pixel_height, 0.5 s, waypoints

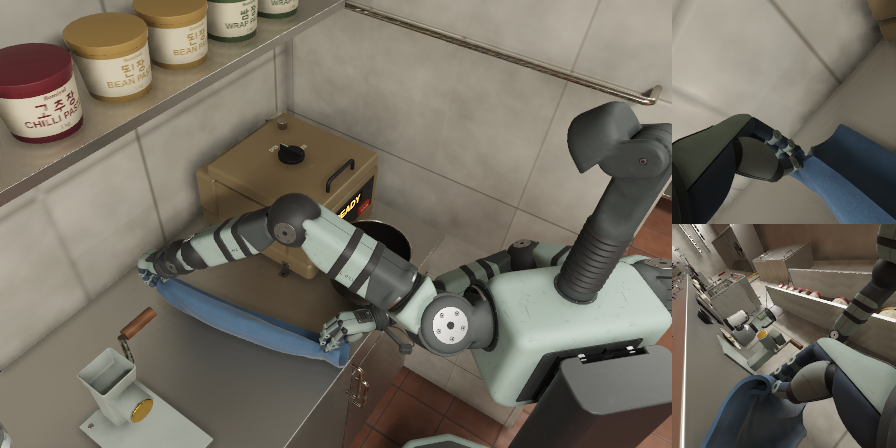R 28 993 619, -70 65 -28, -60 -76 -26, 0, tips 10 30 105, 18 40 105, 2 42 107, -11 38 102. L -359 952 765, -12 99 8, 84 14 -53, 1, tips 14 -29 105, 22 -42 105, 3 -43 106, -11 -38 102. Camera 1086, 3 71 71, 100 -5 0

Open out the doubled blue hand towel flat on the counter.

R326347093497500502501t505522492i498488495m502491495r500500500 L153285129500493500499t500479492i494510496m501508496r500500500
